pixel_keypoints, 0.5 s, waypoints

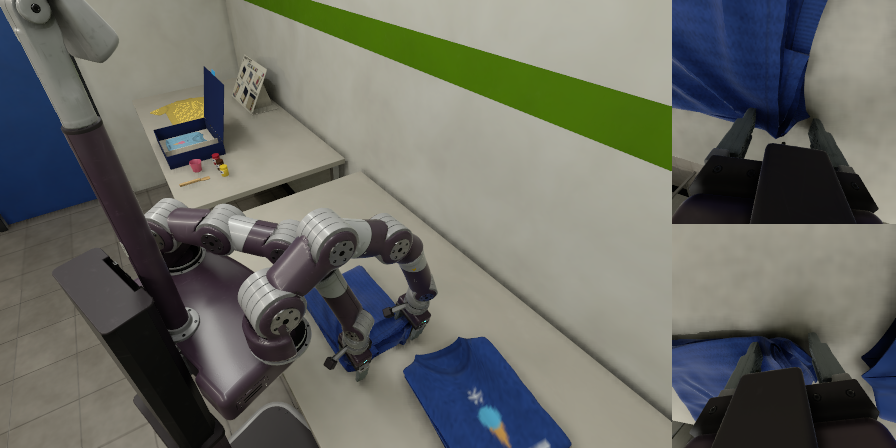R 218 312 1215, -6 66 75, 51 67 -54, 67. L 46 397 1124, -4 68 73, 51 64 -57, 77. Base. Camera 1034, -5 -78 -63

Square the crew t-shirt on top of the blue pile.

R577622501561634500574662510 L518677504522723511505683503 B500500500
